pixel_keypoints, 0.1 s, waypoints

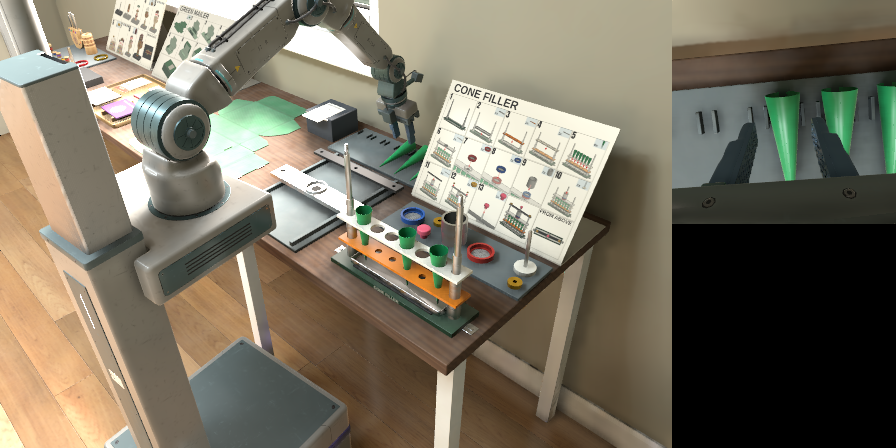R 190 -245 1648, 26 67 69, 67 39 -63, 46. Base. Camera 832, -7 -81 -58

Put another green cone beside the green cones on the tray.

R559320506560366506577376506
